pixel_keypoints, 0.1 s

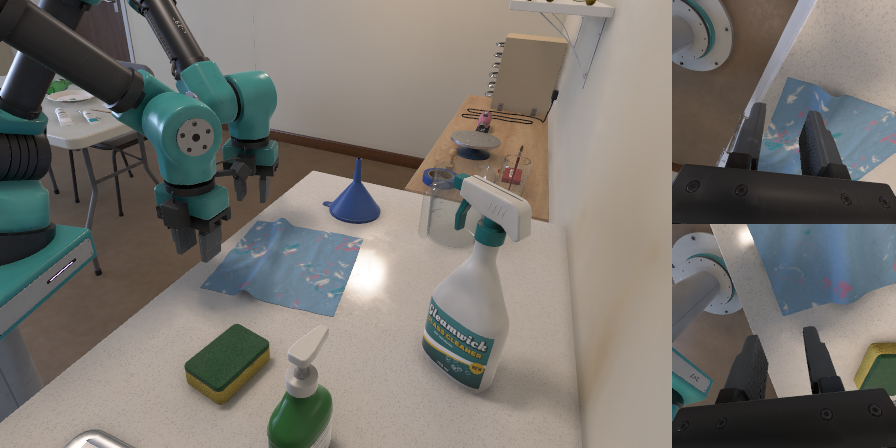R -215 34 675, -5 86 51, 92 24 -31, 37. L -164 -62 855, -5 86 51, 100 9 -4, 34. Camera 1373, 5 -86 -51

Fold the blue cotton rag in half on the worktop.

R356444520349539514380550522 L414373506430462502404455510
